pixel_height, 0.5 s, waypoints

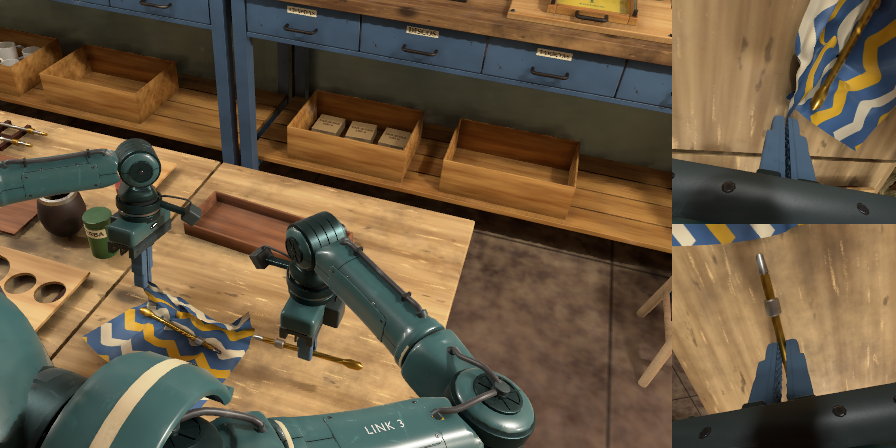R -14 745 627, -4 100 2, 33 0 94, 7. L -293 777 793, -6 98 -19, -31 -20 -93, 2. Base. Camera 816, 2 63 77, 100 -4 0

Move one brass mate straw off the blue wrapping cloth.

R315365037501500502498 L141277039500500500498 B500500500
